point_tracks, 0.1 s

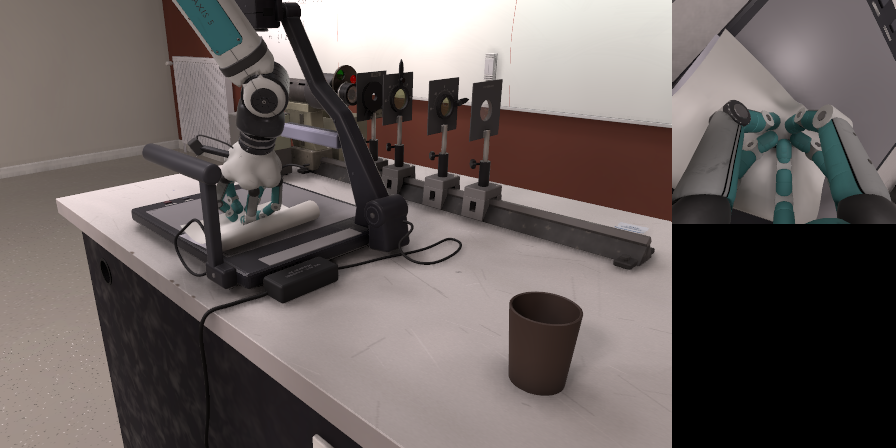R -165 -18 979, -23 74 63, 84 -17 52, 18, tips 0 -20 143, 15 -5 141, 9 13 141, -9 13 141, -14 -5 141. Camera 379, -2 -94 -35
0: (252.8, 158.8, 0.904)
1: (233.7, 214.7, 0.969)
2: (253.2, 211.2, 0.989)
3: (0.000, -0.020, 0.143)
4: (0.015, -0.005, 0.141)
5: (0.009, 0.013, 0.141)
6: (-0.009, 0.013, 0.141)
7: (-0.014, -0.005, 0.141)

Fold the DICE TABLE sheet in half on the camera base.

0: (249.9, 157.9, 0.907)
1: (230.8, 217.1, 0.966)
2: (255.5, 212.4, 0.990)
3: (0.000, -0.024, 0.146)
4: (0.020, -0.007, 0.147)
5: (0.012, 0.017, 0.147)
6: (-0.012, 0.017, 0.147)
7: (-0.019, -0.007, 0.147)
